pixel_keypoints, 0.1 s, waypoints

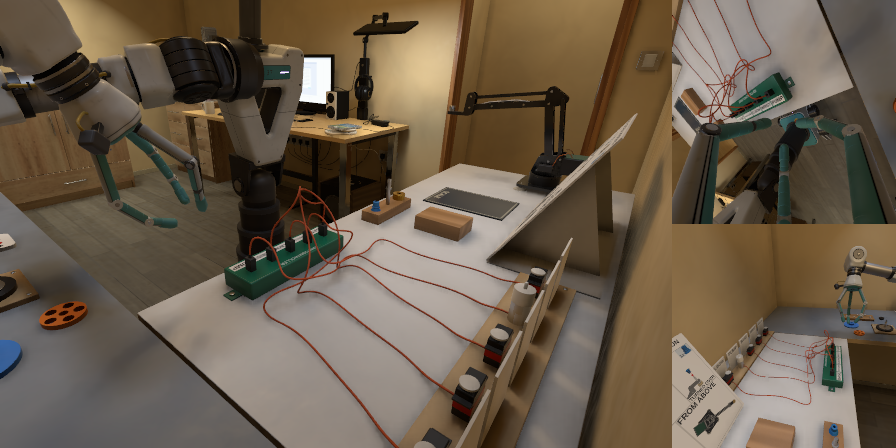R -234 -25 562, 31 64 70, -94 13 31, 43, tips 0 -28 199, 24 14 199, -24 14 199. Camera 358, 1 -91 -40

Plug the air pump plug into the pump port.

R288373505358462506327470502t500499500i499499500m499500500
